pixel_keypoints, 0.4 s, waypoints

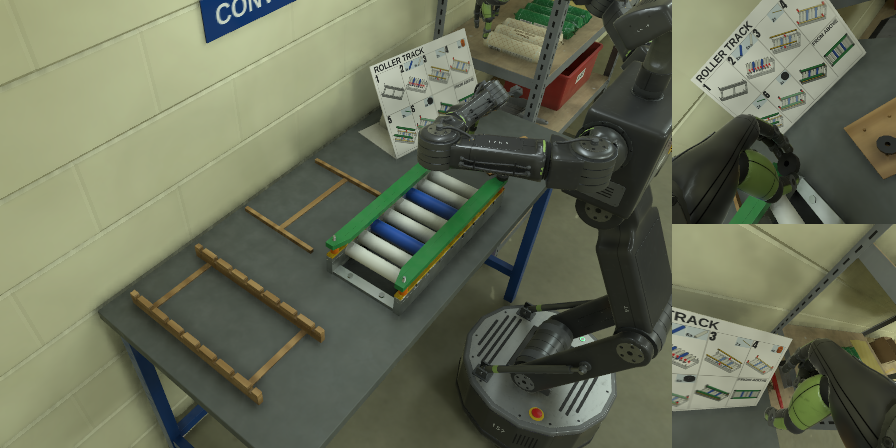R 439 -590 1759, 0 72 70, -19 -68 71, 34, tips 15 13 124, 15 81 126, 6 44 74, -10 40 66, -21 39 60. L 368 -260 1700, 0 71 70, 46 62 -63, 25, tips 16 -27 124, 24 -66 125, 6 -67 125, -10 -43 56, -22 -42 51. Base. Camera 1156, 0 -72 -70

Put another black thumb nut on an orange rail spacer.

R650151500645213502640203498t500500500i500500500m500500499r500500499l500500500 L601344448600401455591396445t501482495i499509498m500510497r500500500l500500500 B500500500
